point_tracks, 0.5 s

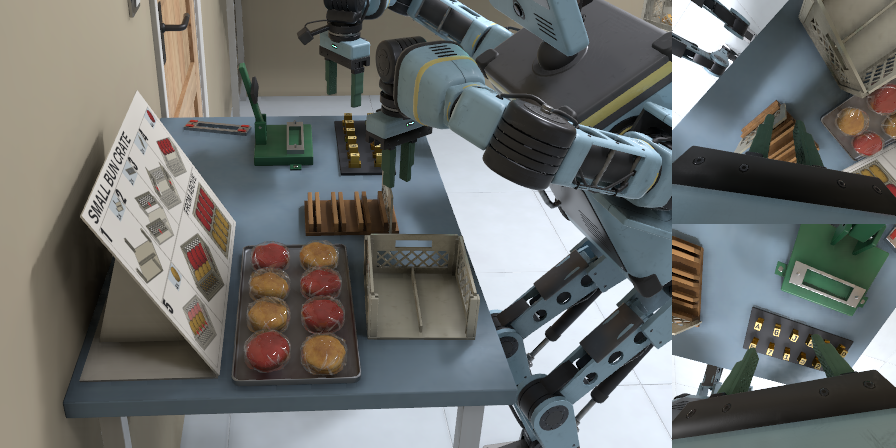R 16 -266 1646, -1 86 51, -58 -42 70, 75. L 105 -82 1379, -1 86 50, -78 31 -55, 28. Base. Camera 756, 1 -86 -51
0: (343.5, 36.4, 1.585)
1: (356.5, 100.7, 1.612)
2: (329.4, 86.6, 1.679)
10: (399.5, 110.5, 1.319)
11: (385.8, 179.4, 1.366)
12: (406.2, 171.7, 1.392)
base: (0.000, 0.000, 0.000)

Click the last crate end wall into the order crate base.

0: (343.4, 36.1, 1.585)
1: (356.4, 100.5, 1.612)
2: (329.3, 86.4, 1.679)
10: (390.7, 99.2, 1.392)
11: (374.8, 161.7, 1.451)
12: (401.0, 161.0, 1.454)
